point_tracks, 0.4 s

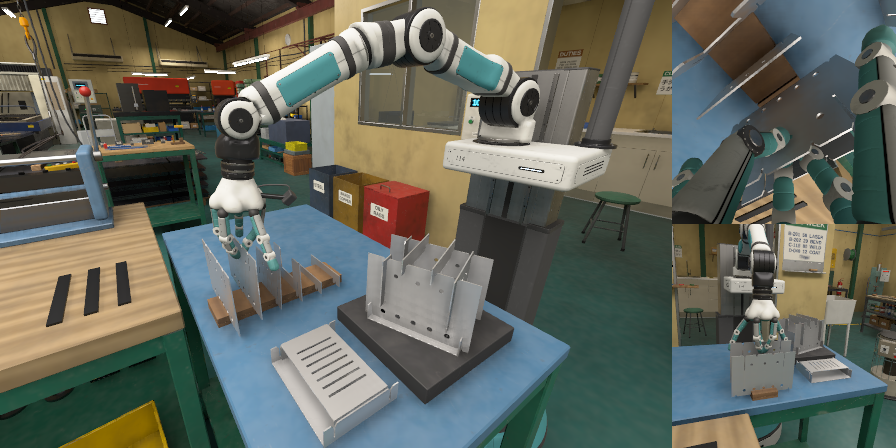R -196 52 632, -8 94 33, -82 12 -56, 0, tips 0 -5 146, 98 -32 142, 6 7 147, -6 7 148, -91 -30 145. Base. Camera 427, 0 -93 -38
0: (237.3, 191.0, 0.592)
1: (243.3, 247.9, 0.637)
2: (233.5, 249.5, 0.626)
3: (0.000, -0.005, 0.146)
4: (0.098, -0.032, 0.142)
5: (0.006, 0.007, 0.147)
6: (-0.006, 0.007, 0.148)
7: (-0.091, -0.030, 0.145)
base: (0.000, 0.000, 0.000)

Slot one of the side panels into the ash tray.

0: (246.8, 184.2, 0.529)
1: (254.1, 247.7, 0.575)
2: (240.6, 250.0, 0.561)
3: (0.000, 0.012, 0.135)
4: (0.100, -0.033, 0.140)
5: (-0.006, -0.007, 0.136)
6: (0.006, -0.007, 0.136)
7: (-0.090, -0.029, 0.145)
